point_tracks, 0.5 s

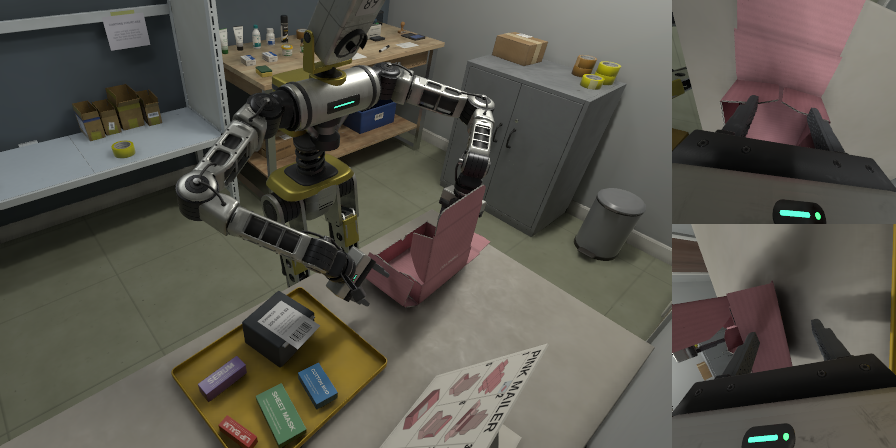R 91 153 1019, 60 42 68, -57 82 0, 74. L 329 22 1197, -14 83 53, 68 47 -55, 69. Base. Camera 1684, 4 -78 -62
0: (343.6, 269.3, 0.937)
1: (383.9, 270.5, 1.019)
2: (361.8, 302.4, 1.018)
10: (463.9, 194.1, 1.133)
11: (464.4, 238.7, 1.172)
12: (438.1, 223.5, 1.222)
base: (0.000, 0.000, 0.000)

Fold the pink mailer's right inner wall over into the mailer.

0: (359.2, 256.9, 0.987)
1: (397.5, 266.7, 1.057)
2: (380.8, 290.0, 1.055)
10: (463.2, 197.7, 1.139)
11: (462.9, 241.6, 1.181)
12: (437.0, 225.8, 1.229)
